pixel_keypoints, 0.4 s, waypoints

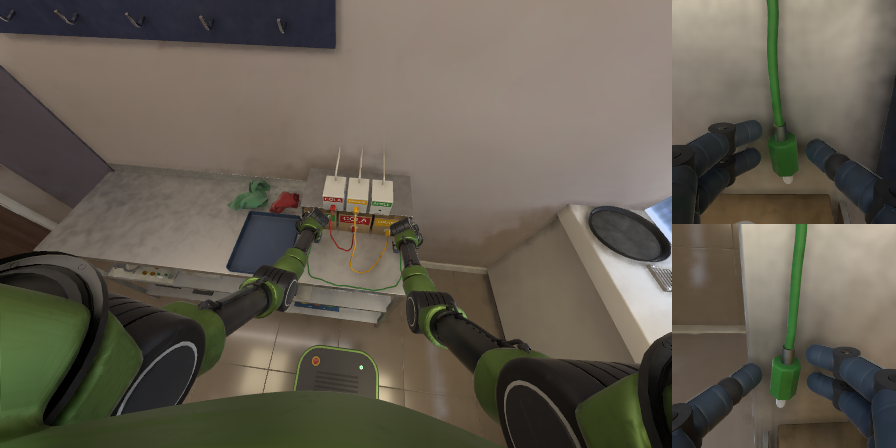R 309 117 1043, -6 42 90, -100 -3 -5, 32, tips 0 -25 145, 12 24 146, -12 24 146. L -118 66 1076, 10 44 89, -95 -22 22, 32, tips 0 25 146, 12 -24 147, -12 -24 147. Base. Camera 950, 0 -56 -83

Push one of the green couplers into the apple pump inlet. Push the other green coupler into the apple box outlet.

R574523503568537502560537503t500504500i500496500m500496500 L469504503472518501479521504t500495500i500505500m500505500 B500500500
